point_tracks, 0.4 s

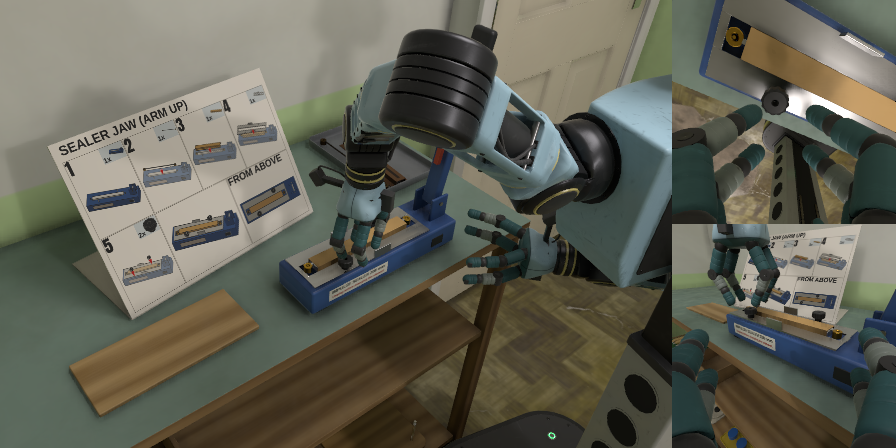R 233 37 1048, -98 -13 13, 18 -60 77, 112, tips 19 -66 131, 19 66 131, -19 66 131, -19 -66 131. L 38 37 1009, -4 78 62, 45 -54 71, 32, tips 19 24 131, 19 -24 131, -19 -24 131, -19 24 131. Base. Camera 757, 4 -79 -62
0: (544.7, 254.5, 1.032)
1: (471.7, 270.4, 0.997)
2: (472.7, 221.4, 1.099)
3: (0.019, -0.066, 0.131)
4: (0.019, 0.066, 0.131)
5: (-0.019, 0.066, 0.131)
6: (-0.019, -0.066, 0.131)
10: (363.0, 185.7, 0.934)
11: (364.9, 237.0, 1.027)
12: (351.3, 255.1, 0.990)
13: (0.019, 0.024, 0.131)
14: (0.019, -0.024, 0.131)
15: (-0.019, -0.024, 0.131)
16: (-0.019, 0.024, 0.131)
base: (0.000, 0.000, 0.000)

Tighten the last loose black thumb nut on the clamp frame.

0: (544.7, 254.4, 1.032)
1: (471.8, 270.3, 0.997)
2: (472.7, 221.2, 1.099)
10: (362.4, 191.1, 0.939)
11: (359.4, 240.7, 1.034)
12: (355.5, 261.1, 0.993)
